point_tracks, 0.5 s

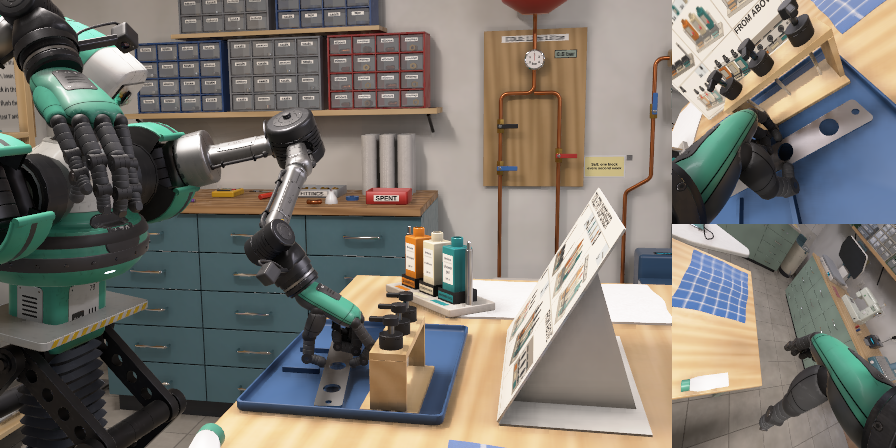R -243 -29 829, 3 99 16, 68 10 -73, 96, tips 15 -12 123, 21 106 124, 4 106 125, -13 107 122, -28 104 102. L 4 223 1230, 2 99 16, -99 0 13, 22, tips 17 -21 107, 17 -71 108, 6 -44 67, -10 -42 59, -22 -41 54. Camera 435, -2 -99 -16
0: (92.1, 78.0, 0.809)
1: (76.2, 191.4, 0.871)
2: (128.3, 200.0, 0.787)
3: (0.015, -0.012, 0.123)
4: (0.021, 0.106, 0.124)
5: (0.004, 0.106, 0.125)
6: (-0.013, 0.107, 0.122)
7: (-0.028, 0.104, 0.102)
10: (335.7, 292.2, 1.211)
11: (324.1, 367.7, 1.233)
12: (350.8, 368.3, 1.227)
13: (0.017, -0.021, 0.107)
14: (0.017, -0.071, 0.108)
15: (0.006, -0.044, 0.067)
16: (-0.010, -0.042, 0.059)
17: (-0.022, -0.041, 0.054)

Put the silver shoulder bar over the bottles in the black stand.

0: (92.1, 78.1, 0.809)
1: (76.2, 191.5, 0.871)
2: (128.3, 200.1, 0.787)
10: (335.8, 289.5, 1.211)
11: (329.0, 365.2, 1.232)
12: (346.1, 365.5, 1.228)
13: (0.017, -0.034, 0.102)
14: (0.019, -0.059, 0.103)
15: (0.006, -0.045, 0.063)
16: (-0.010, -0.042, 0.058)
17: (-0.022, -0.042, 0.052)
